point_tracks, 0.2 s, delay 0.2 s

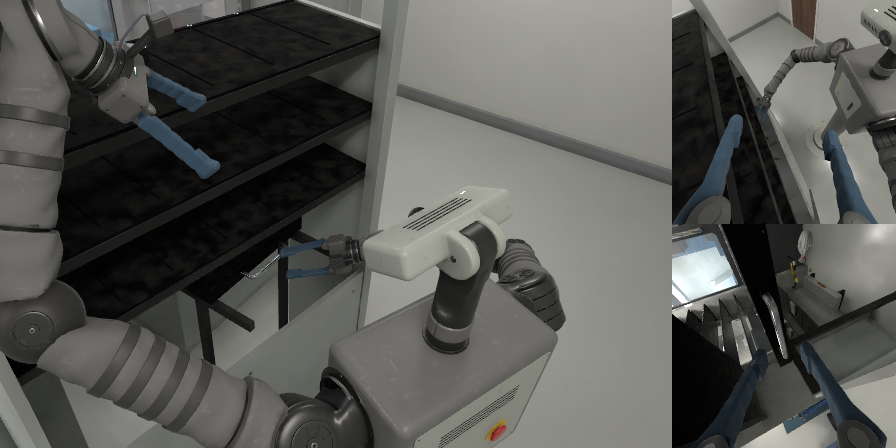R -126 105 1462, -97 18 13, 22 86 46, 52. L -201 -134 809, 53 35 77, 27 80 -54, 124. Camera 1925, 6 -78 -62
0: (331.6, 254.6, 1.446)
1: (284.4, 251.1, 1.446)
2: (291.4, 273.3, 1.479)
10: (133.6, 89.1, 0.716)
11: (206.4, 168.8, 0.770)
12: (193.6, 100.1, 0.848)

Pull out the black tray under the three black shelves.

0: (328.6, 255.0, 1.447)
1: (281.5, 251.4, 1.447)
2: (288.6, 273.6, 1.480)
10: (131.9, 88.9, 0.715)
11: (206.8, 166.9, 0.770)
12: (191.4, 98.7, 0.847)
